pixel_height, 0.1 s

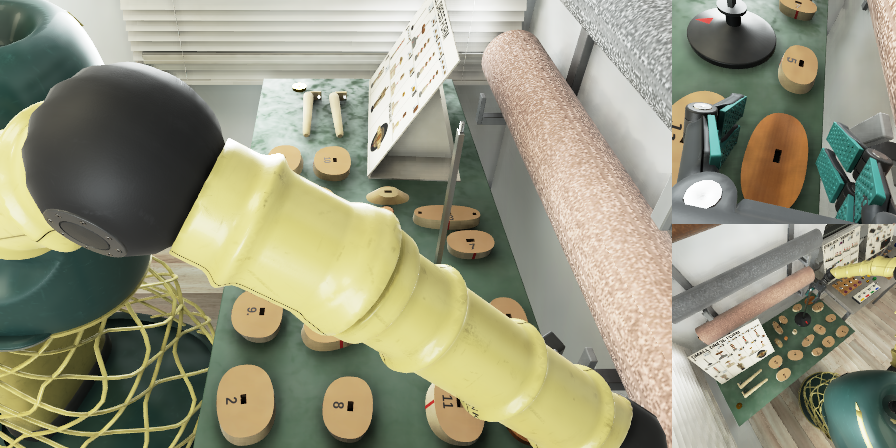R 261 649 419, 2 69 72, 100 0 -2, 84. Base. Camera 698, 0 66 75, 100 -1 0

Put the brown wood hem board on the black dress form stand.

R528383042
